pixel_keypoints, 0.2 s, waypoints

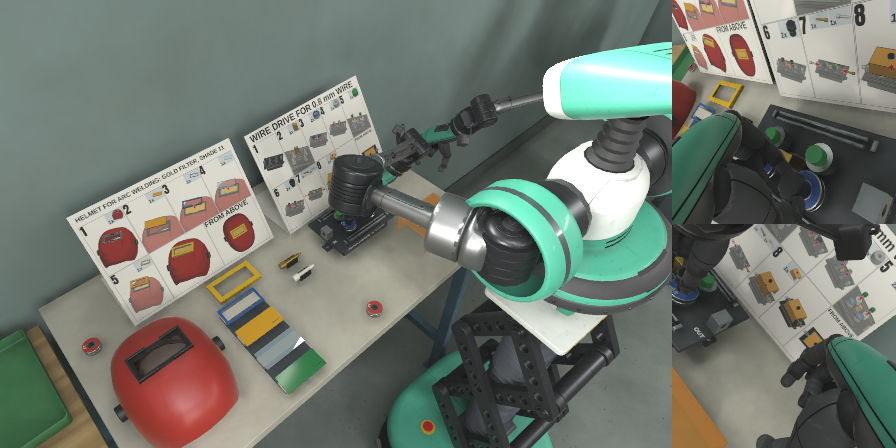R 259 -166 1354, 0 68 73, -90 -32 29, 32, tips 15 14 124, 15 79 125, 6 44 74, -10 40 66, -21 39 59. L 87 -59 1321, 1 69 73, 99 -10 8, 11, tips 15 -28 124, 15 -64 125, 6 -44 71, -10 -40 63, -21 -39 57. Base. Camera 1032, 0 -68 -73

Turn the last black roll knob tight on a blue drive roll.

R598356500602415499582406501t500499500i500500500m500499499r500500500l501500499 L533415500533466497527464503t501485496i502515496m500500498r500500498l501499498 B500500500
